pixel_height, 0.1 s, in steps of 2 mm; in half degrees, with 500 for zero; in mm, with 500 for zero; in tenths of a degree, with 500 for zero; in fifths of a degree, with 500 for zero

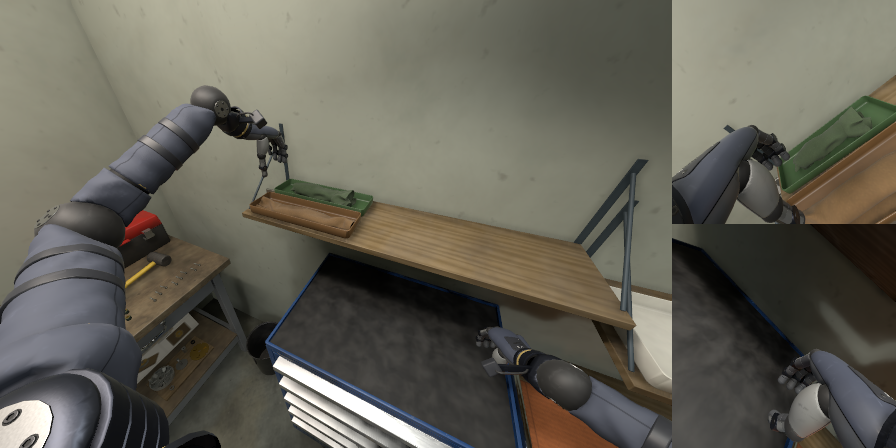R 395 619 294, 2 99 15, 14 -15 98, 38, tips 15 21 124, 21 73 126, 4 73 125, -12 73 121, -27 75 109. L -173 225 642, 12 97 21, -46 24 -86, 62, tips 10 5 124, 21 -73 125, 4 -72 125, -13 -73 122, -28 -75 109. Base. Head 26 34. Camera 1666, 0 57 82, 100 0 0

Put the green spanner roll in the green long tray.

R484353524500500500504t500496500i500504500m500504500r500505500l500504500 L276163721500500500504t502498500i500489500m500489500r500490500l501491499 B500500500 E499500
